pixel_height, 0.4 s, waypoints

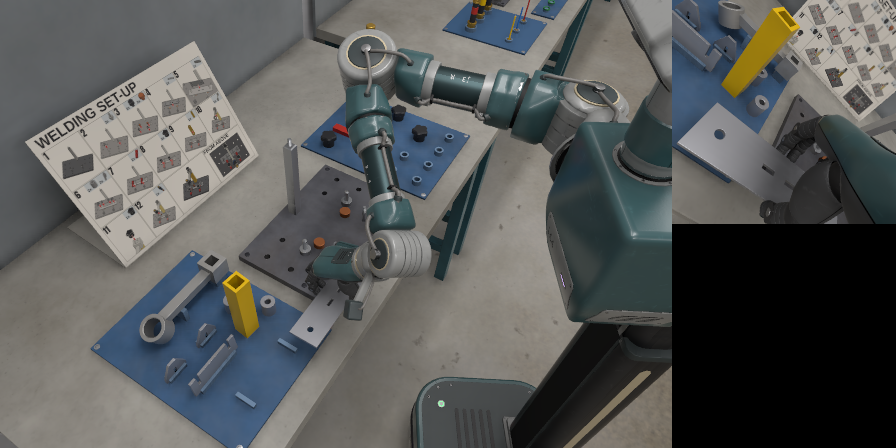R 3 786 513, 3 100 8, -86 -2 51, 50, tips 16 14 125, 24 79 126, 6 79 125, -10 43 56, -22 42 51. Base. Camera 860, 0 76 65, 100 -1 0

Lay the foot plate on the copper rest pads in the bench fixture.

R342228089500502499486t501529494i499484498m499486496r500499500l500500500
